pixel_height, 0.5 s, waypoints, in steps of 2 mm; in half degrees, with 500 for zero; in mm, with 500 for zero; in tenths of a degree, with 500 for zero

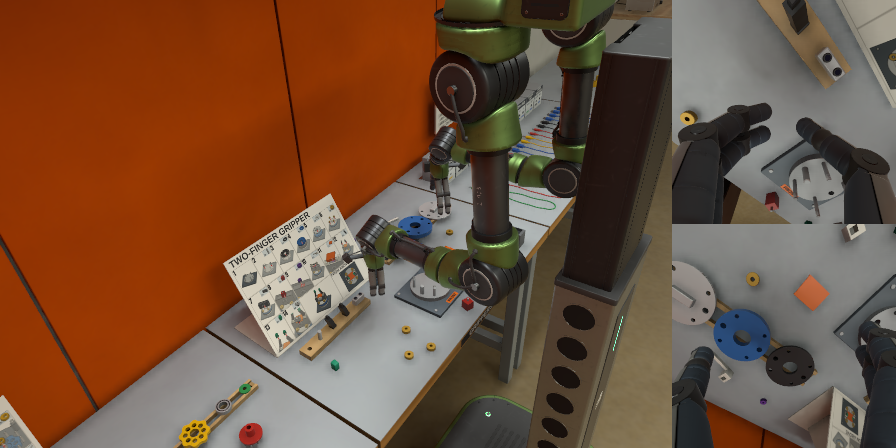R 239 891 1426, 0 100 0, 9 0 -100, 126, tips 0 -75 146, 12 74 147, -12 74 147. L 15 964 1105, -1 100 -2, -7 2 100, 22, tips 0 20 145, 12 -19 147, -12 -19 146. Base. Camera 1883, -6 56 83, 99 10 0

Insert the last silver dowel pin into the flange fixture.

R437197496t500500500i500500500m500500500 L323311452501471499501t500500500i500500500m500500500 B500500500
